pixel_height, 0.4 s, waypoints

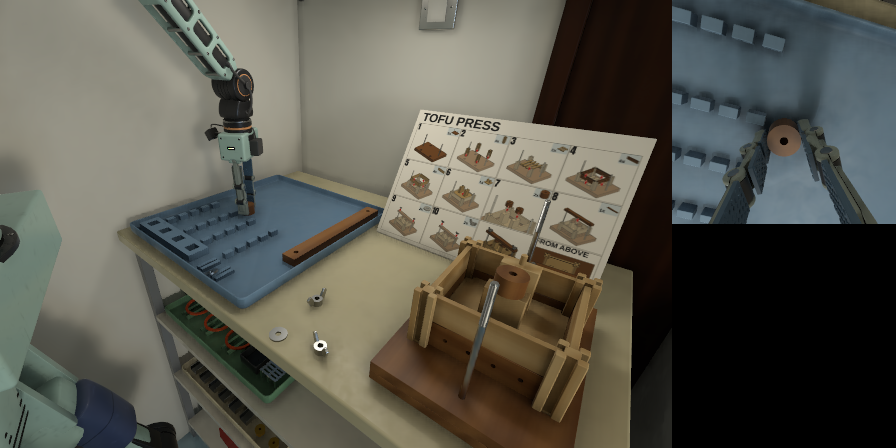R -223 347 780, 0 100 0, 15 0 99, 35. Base. Camera 382, 1 46 89, 100 -2 0

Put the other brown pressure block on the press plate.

R243183085500500500487 B500500500
